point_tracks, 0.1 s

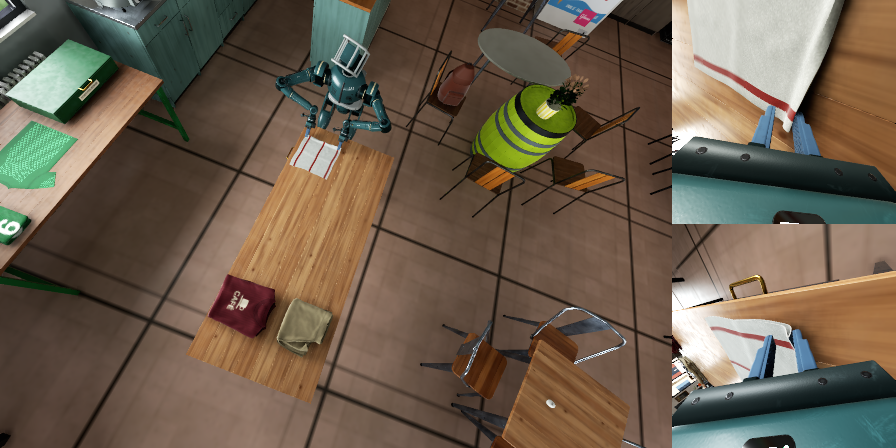R -238 -729 2298, -32 77 55, 20 -51 83, 25. L 25 -623 2300, -31 77 56, 21 -52 83, 25. Base. Camera 2724, 15 -34 -93
0: (310.0, 120.0, 2.232)
1: (305.2, 134.9, 2.279)
2: (306.8, 133.5, 2.317)
10: (342.9, 133.4, 2.233)
11: (338.6, 146.4, 2.319)
12: (337.5, 148.0, 2.282)
base: (0.000, 0.000, 0.000)

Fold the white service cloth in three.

0: (306.5, 118.3, 2.222)
1: (301.9, 133.3, 2.273)
2: (303.7, 131.7, 2.311)
10: (346.2, 134.6, 2.225)
11: (341.9, 147.3, 2.314)
12: (340.8, 149.2, 2.276)
